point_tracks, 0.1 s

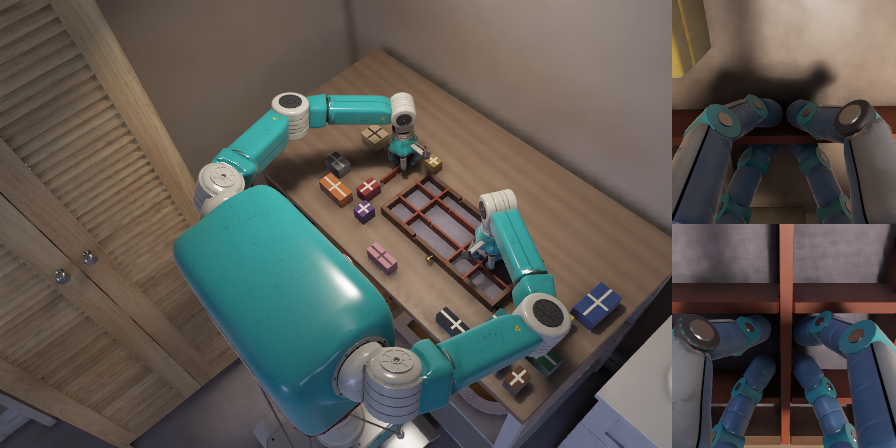R 382 82 1379, 13 56 82, 11 -83 55, 23, tips 0 -20 123, 17 0 123, 0 17 123, -17 0 123. L 198 -175 1599, 13 56 82, -10 83 -55, 10, tips 0 12 123, 11 0 124, 0 -12 124, -11 0 123. Base. Camera 1261, -13 -56 -82
0: (492.8, 229.4, 1.281)
1: (488.0, 263.4, 1.368)
2: (487.3, 248.6, 1.391)
3: (0.000, -0.020, 0.123)
4: (0.017, 0.000, 0.123)
5: (0.000, 0.017, 0.123)
6: (-0.017, 0.000, 0.123)
10: (402.3, 134.3, 1.500)
11: (403.2, 166.8, 1.590)
12: (403.6, 158.8, 1.607)
13: (0.000, 0.012, 0.123)
14: (0.011, 0.000, 0.124)
15: (0.000, -0.012, 0.124)
16: (-0.011, 0.000, 0.123)
base: (0.000, 0.000, 0.000)

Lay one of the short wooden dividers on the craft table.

0: (492.4, 230.7, 1.285)
1: (487.5, 262.9, 1.373)
2: (487.0, 251.0, 1.393)
3: (0.000, -0.015, 0.123)
4: (0.012, 0.000, 0.123)
5: (0.000, 0.012, 0.123)
6: (-0.014, 0.000, 0.123)
10: (402.3, 132.5, 1.495)
11: (403.1, 165.9, 1.584)
12: (403.6, 156.5, 1.603)
13: (0.000, 0.015, 0.122)
14: (0.015, 0.000, 0.123)
15: (0.000, -0.015, 0.123)
16: (-0.015, 0.000, 0.122)
